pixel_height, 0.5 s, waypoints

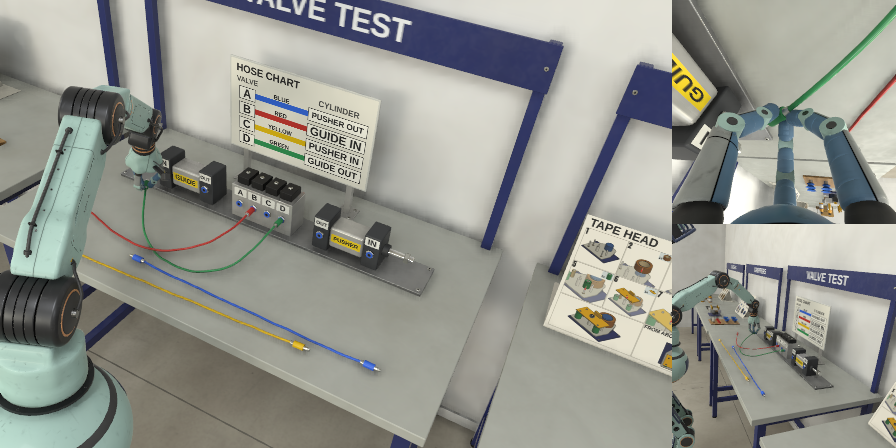R -446 952 1375, -14 95 27, -92 -3 -38, 8, tips 0 -15 148, 5 9 146, -8 7 147. Base. Camera 1032, 6 60 80, 99 -11 0

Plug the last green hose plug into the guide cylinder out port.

R168189081500533499499t500527484i491480490m510482490 B500500500
